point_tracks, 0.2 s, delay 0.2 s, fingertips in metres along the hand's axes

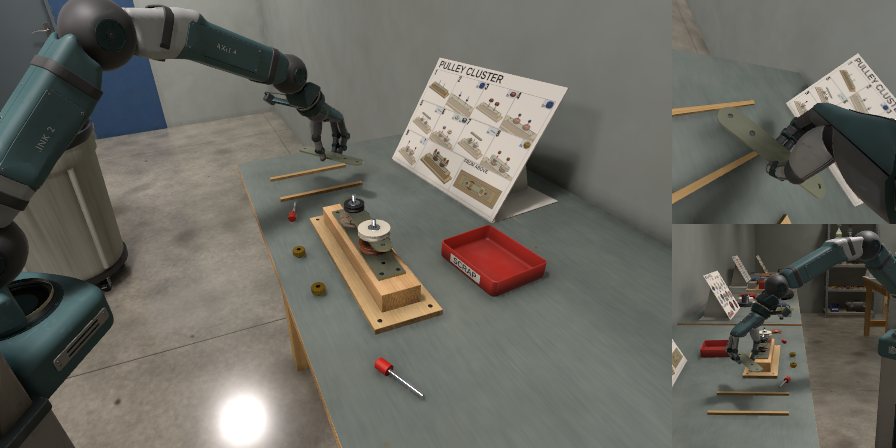R -15 -174 1060, 6 86 51, 69 -40 60, 29, tips 15 24 124, 21 67 126, 4 68 125. Base. Camera 505, -7 -86 -51
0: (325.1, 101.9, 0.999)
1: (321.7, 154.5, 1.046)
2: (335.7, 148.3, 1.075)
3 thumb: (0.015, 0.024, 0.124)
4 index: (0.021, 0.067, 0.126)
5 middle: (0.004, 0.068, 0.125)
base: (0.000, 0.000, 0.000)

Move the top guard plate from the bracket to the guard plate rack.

0: (322.1, 106.3, 1.064)
1: (321.6, 154.7, 1.115)
2: (330.1, 150.4, 1.137)
3 thumb: (0.017, 0.045, 0.118)
4 index: (0.020, 0.053, 0.122)
5 middle: (0.004, 0.062, 0.123)
